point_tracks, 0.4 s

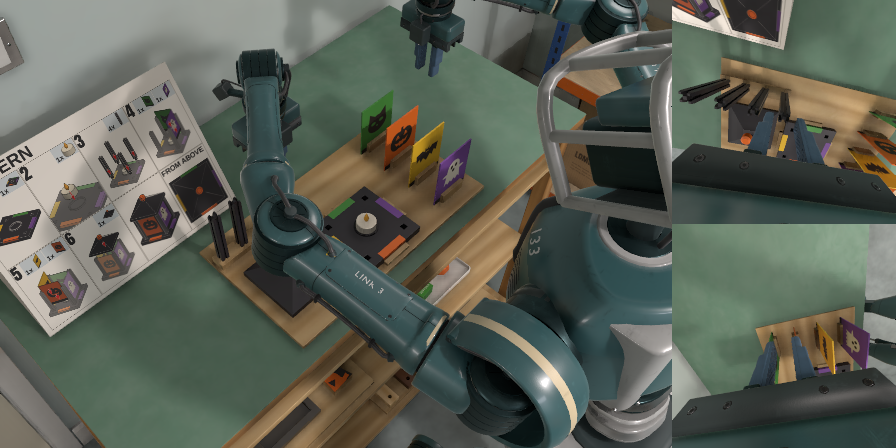R 174 -303 1322, 1 61 79, 71 55 -43, 22. L -112 -103 1204, 1 61 79, 70 -57 43, 30. Base. Camera 1050, -1 -61 -79
0: (432.7, 11.0, 1.227)
1: (417.6, 59.6, 1.332)
2: (434.6, 69.6, 1.313)
10: (264.7, 112.9, 1.109)
11: (281.5, 156.2, 1.215)
12: (260.2, 171.4, 1.193)
base: (0.000, 0.000, 0.000)

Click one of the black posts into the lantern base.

0: (432.7, 11.1, 1.228)
1: (417.6, 59.6, 1.332)
2: (434.6, 69.6, 1.313)
10: (266.6, 129.1, 1.138)
11: (283.0, 170.1, 1.244)
12: (262.3, 185.2, 1.222)
